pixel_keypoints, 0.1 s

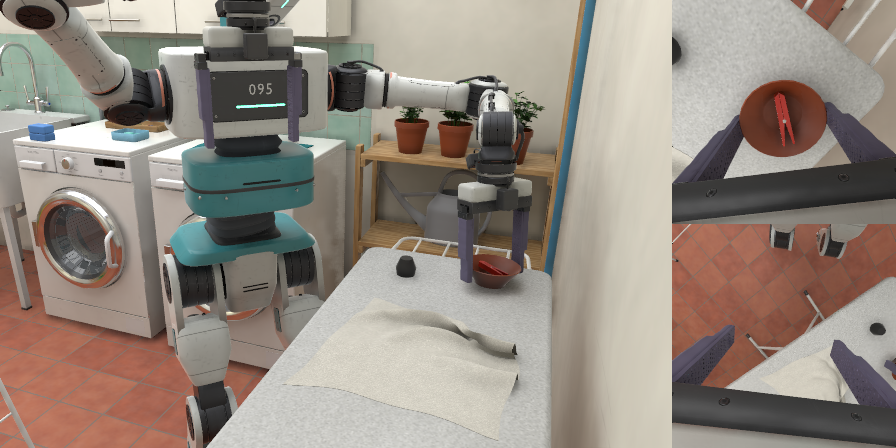R -134 -140 895, -1 94 35, 91 -14 40, 128. L 290 86 1037, 3 97 24, 93 -12 36, 103. Camera 1345, 1 -94 -35

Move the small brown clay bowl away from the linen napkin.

R413253500 L656477502679564501627578503
